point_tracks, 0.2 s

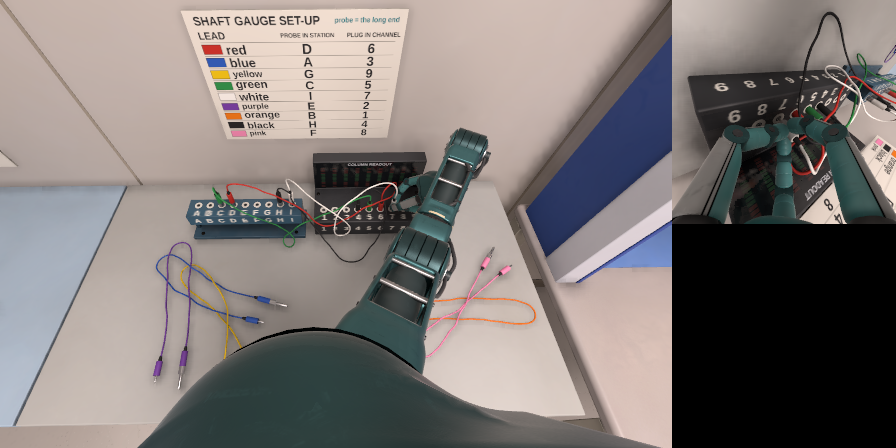R 159 -50 806, -61 23 76, -71 -59 -39, 3, tips 0 -3 147, 11 6 151, -12 7 152. Base. Camera 1585, 0 -56 -83
0: (436.7, 188.8, 0.716)
1: (399.5, 206.1, 0.811)
2: (393.9, 200.6, 0.802)
3: (0.000, -0.003, 0.147)
4: (0.011, 0.006, 0.151)
5: (-0.012, 0.007, 0.152)
base: (0.000, 0.000, 0.000)

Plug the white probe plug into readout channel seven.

0: (435.9, 189.8, 0.720)
1: (398.7, 206.7, 0.814)
2: (393.8, 201.9, 0.806)
3: (0.000, 0.000, 0.145)
4: (-0.006, -0.003, 0.141)
5: (0.005, -0.004, 0.141)
